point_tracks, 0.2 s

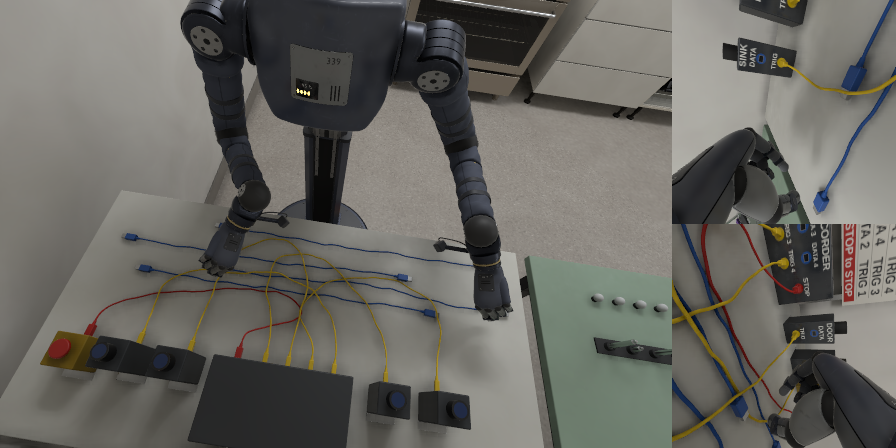R -310 100 813, -70 35 63, 0 88 -48, 14, tips 16 27 124, 15 67 126, 6 44 74, -10 41 66, -22 39 59. L 394 213 804, 56 56 61, 29 -82 48, 14, tips 15 -26 124, 15 -68 126, 7 -43 74, -10 -40 66, -21 -39 59. Base. Camera 850, 7 -48 -87
0: (236.6, 248.3, 0.738)
1: (214.1, 256.2, 0.821)
2: (211.7, 268.7, 0.805)
3: (0.016, 0.027, 0.124)
4: (0.015, 0.067, 0.126)
5: (0.006, 0.044, 0.074)
6: (-0.010, 0.041, 0.066)
7: (-0.022, 0.039, 0.059)
10: (478.3, 286.6, 0.731)
11: (492.2, 301.0, 0.813)
12: (491.4, 314.1, 0.796)
13: (0.015, -0.026, 0.124)
14: (0.015, -0.068, 0.126)
15: (0.007, -0.043, 0.074)
16: (-0.010, -0.040, 0.066)
17: (-0.021, -0.039, 0.059)
base: (0.000, 0.000, 0.000)

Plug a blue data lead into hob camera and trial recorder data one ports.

0: (239.0, 251.8, 0.753)
1: (218.4, 255.7, 0.842)
2: (214.5, 267.7, 0.826)
3: (0.015, 0.027, 0.124)
4: (0.015, 0.068, 0.125)
5: (0.006, 0.043, 0.074)
10: (487.9, 291.4, 0.748)
11: (499.6, 301.2, 0.835)
12: (500.8, 314.2, 0.818)
14: (0.016, -0.067, 0.126)
15: (0.006, -0.043, 0.074)
17: (-0.022, -0.039, 0.060)
